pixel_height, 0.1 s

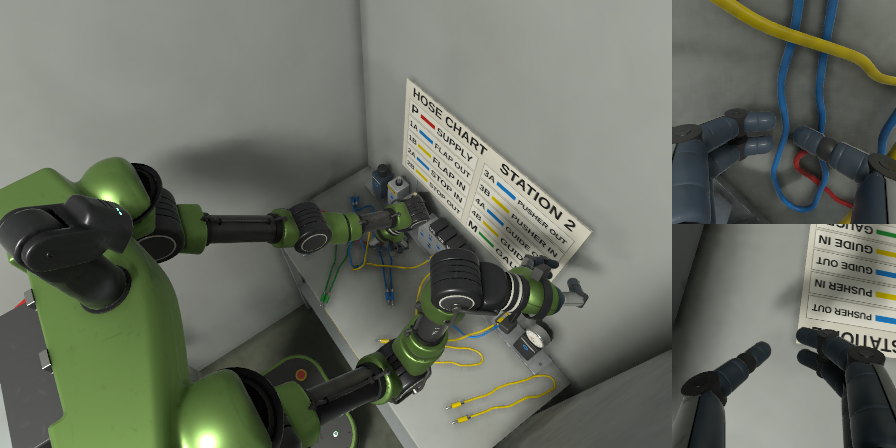R 317 707 306, 69 57 45, -65 21 73, 24, tips 0 -21 145, 12 20 147, -12 20 147. L 52 1274 674, 0 100 0, -100 0 0, 15, tips 0 17 130, 12 -15 130, -12 -16 130. Base. Camera 1277, -8 85 52, 100 10 0

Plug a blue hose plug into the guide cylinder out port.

R558277567500500500501t500500500i500500500m500500500 L388250000500500500499t500500500i500500500m500500500 B500500500
